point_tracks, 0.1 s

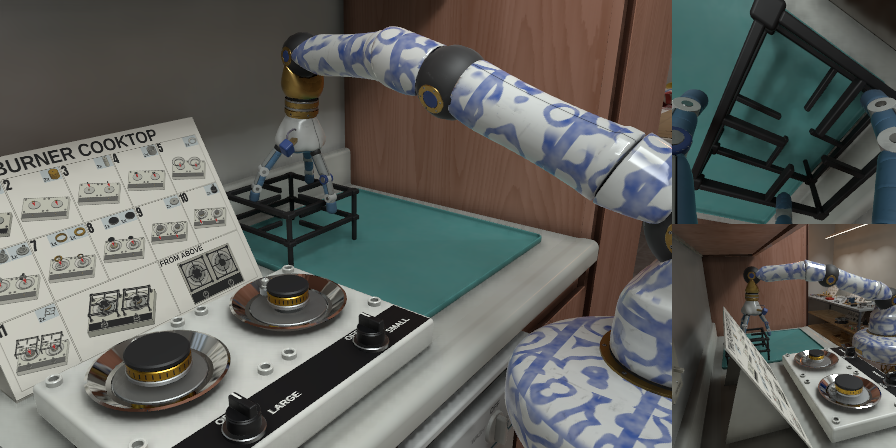R -69 -58 1151, -6 90 43, -74 -32 59, 142, tips 0 -82 146, 71 41 146, -71 41 147. Base. Camera 472, -2 -93 -36
0: (299.8, 129.3, 1.100)
1: (329.9, 205.3, 1.103)
2: (267.9, 179.5, 1.198)
3: (0.000, -0.082, 0.146)
4: (0.071, 0.041, 0.146)
5: (-0.071, 0.041, 0.147)
base: (0.000, 0.000, 0.000)

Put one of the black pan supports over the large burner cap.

0: (299.8, 133.1, 1.103)
1: (329.8, 208.9, 1.107)
2: (267.9, 182.9, 1.201)
3: (0.000, -0.082, 0.147)
5: (-0.070, 0.041, 0.146)
